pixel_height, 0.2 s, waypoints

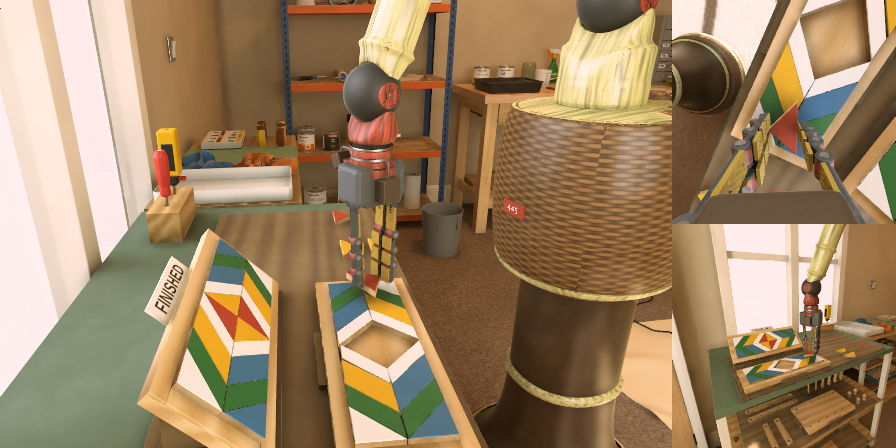R 50 365 722, 0 100 1, -81 1 -58, 35. Base. Camera 445, 0 37 93, 100 1 0

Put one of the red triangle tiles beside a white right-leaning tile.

R370287080499489500494 B500500500
